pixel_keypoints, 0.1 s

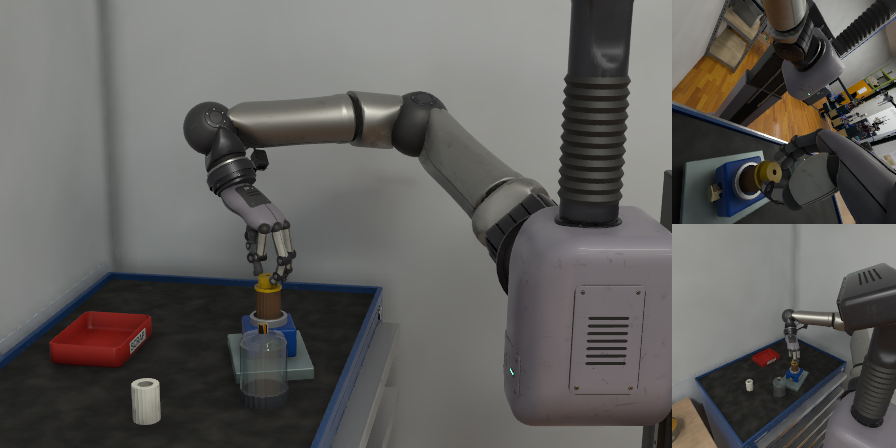R -89 61 1362, -1 96 26, 71 19 -68, 27, tips 14 20 104, 20 60 106, 4 61 105, -8 35 48. Base. Camera 532, 0 -97 -25

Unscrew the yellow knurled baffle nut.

R430435501429560507433578494t499497500i499501500m501500500r500499505 B500500500
